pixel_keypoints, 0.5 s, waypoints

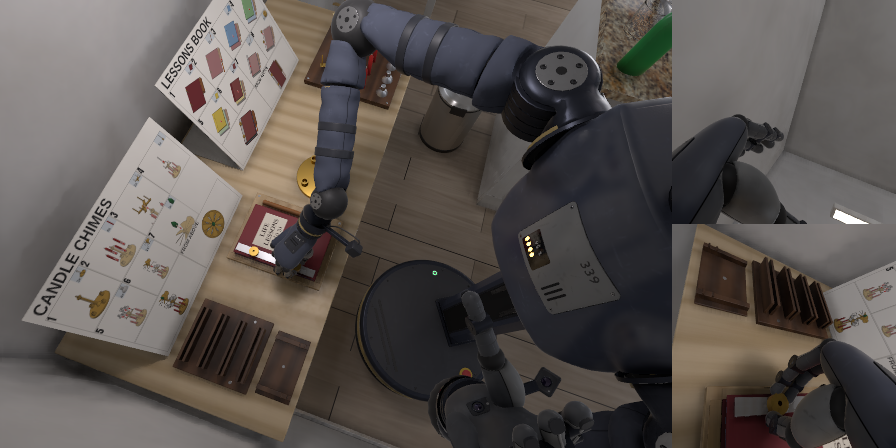R -94 98 867, -5 37 93, -76 58 -27, 15, tips 15 30 124, 24 60 125, 6 60 124, -9 41 58, -21 40 53. L 128 94 270, -26 -87 -43, -15 -40 90, 96, tips 15 12 123, 21 -106 124, 4 -106 125, -13 -107 122, -28 -104 102. Camera 898, 6 -37 -93

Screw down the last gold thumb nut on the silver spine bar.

R455538500463562495454561505t501517494i499492497m500493497r499502498l500501498 L680837500
